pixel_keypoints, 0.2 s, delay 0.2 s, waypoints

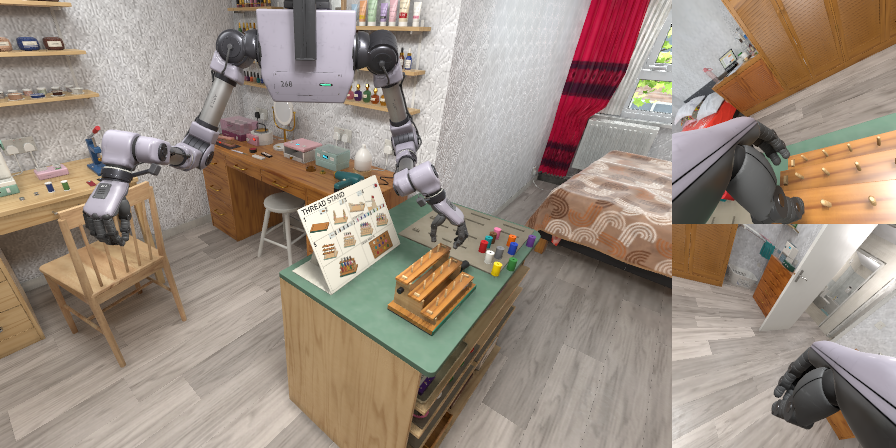R -519 35 837, -1 87 50, -18 49 -86, 3, tips 15 37 125, 21 56 125, 5 55 125, -12 57 122, -30 57 109. L 345 54 1092, -6 86 51, -93 -23 27, 51, tips 15 -14 124, 23 -80 125, 5 -80 125, -14 -80 122, -35 -80 109. Base. Camera 1510, 2 -87 -49

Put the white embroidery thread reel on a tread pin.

R271452500291514504282525497t500501499i500499500m500501501r499501500l500501500 L633468524611515516636518532t500500500i500500500m500500500r500500500l500500500 B500500500
